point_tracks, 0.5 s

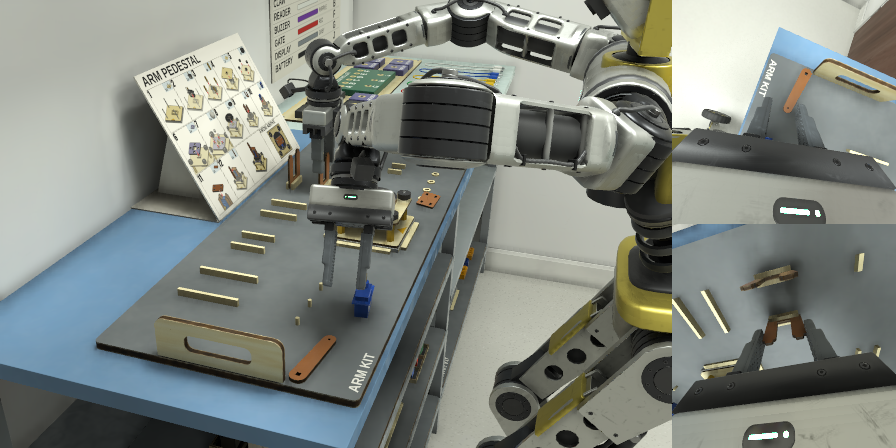R -25 -126 1420, -1 90 44, 32 -42 85, 55. L 11 73 940, -10 98 -14, -99 -8 15, 33. Base. Camera 588, 1 -90 -44
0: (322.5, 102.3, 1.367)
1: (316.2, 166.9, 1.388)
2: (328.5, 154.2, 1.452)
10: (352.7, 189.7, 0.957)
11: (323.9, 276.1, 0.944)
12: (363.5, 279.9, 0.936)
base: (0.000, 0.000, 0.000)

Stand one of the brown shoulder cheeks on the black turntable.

0: (322.8, 90.4, 1.355)
1: (317.5, 154.6, 1.381)
2: (327.8, 144.5, 1.434)
